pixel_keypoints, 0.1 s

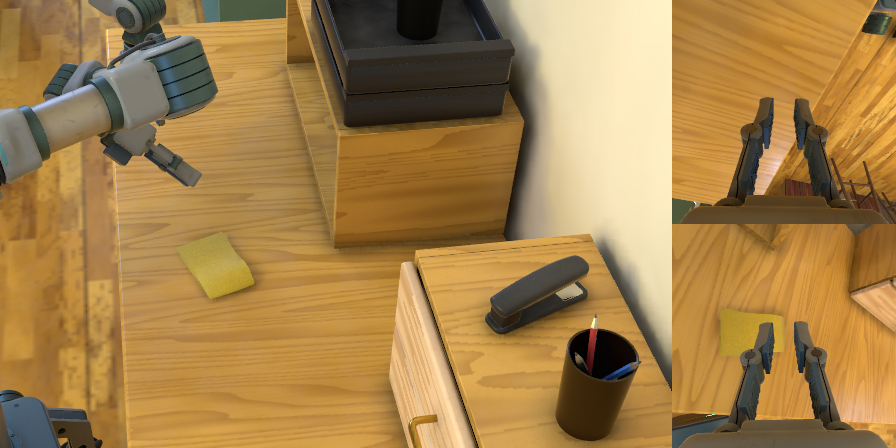R -234 -77 1758, 74 56 37, 41 6 -91, 20. L -326 -186 1965, -3 75 66, -88 29 -38, 20. Base. Camera 1287, 4 -75 -66

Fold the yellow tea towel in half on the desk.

R292354493350423493357422493 L309253500304344500325335500 B500500500
